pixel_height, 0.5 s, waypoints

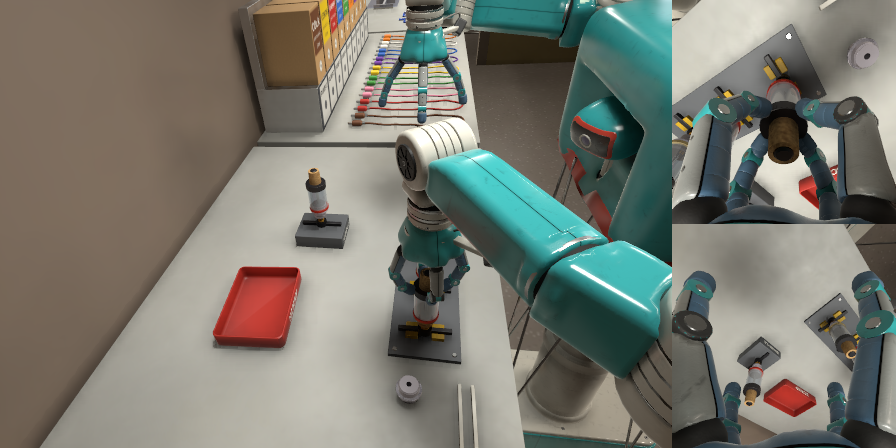R 129 307 726, 0 100 0, -16 0 -99, 126, tips 0 -73 123, 72 0 123, 0 72 123, -72 0 123. L 87 443 392, 0 100 0, 5 0 -100, 32, tips 0 22 122, 22 0 122, 0 -23 122, -23 0 122. Base. Camera 564, -6 63 78, 99 10 0

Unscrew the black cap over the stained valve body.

R421099257 L428287116500500500484t500478488i471501483m499532479r531501481 B500500500
